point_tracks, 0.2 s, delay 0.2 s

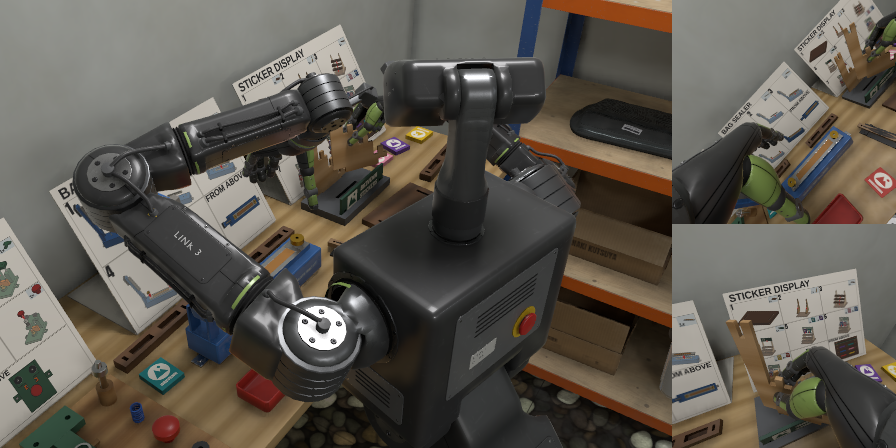R 32 -185 1530, -60 77 23, -37 -52 77, 1, tips 15 39 124, 23 55 125, 7 55 125, -10 43 56, -22 42 51. L -76 -60 1148, 0 80 60, 67 45 -60, 96, tips 15 12 123, 21 -106 124, 4 -106 125, -13 -107 122, -28 -104 102. Base. Camera 946, 0 -80 -60
0: (384.0, 92.1, 1.502)
1: (351.7, 139.2, 1.522)
2: (348.0, 135.1, 1.538)
3: (0.015, 0.039, 0.124)
4: (0.023, 0.055, 0.125)
5: (0.007, 0.055, 0.125)
6: (-0.010, 0.043, 0.056)
7: (-0.022, 0.042, 0.051)
10: (285.4, 120.2, 1.076)
11: (311.6, 201.3, 1.113)
12: (266.6, 171.6, 1.183)
13: (0.015, 0.012, 0.123)
14: (0.021, -0.106, 0.124)
15: (0.004, -0.106, 0.125)
16: (-0.013, -0.107, 0.122)
17: (-0.028, -0.104, 0.102)
base: (0.000, 0.000, 0.000)

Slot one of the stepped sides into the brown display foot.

0: (399.2, 104.7, 1.472)
1: (361.7, 147.6, 1.510)
2: (360.8, 143.2, 1.527)
3: (0.017, 0.056, 0.118)
4: (0.022, 0.047, 0.122)
5: (0.005, 0.047, 0.121)
7: (-0.022, 0.042, 0.050)
10: (285.5, 120.3, 1.076)
11: (311.6, 201.4, 1.113)
12: (266.6, 171.6, 1.182)
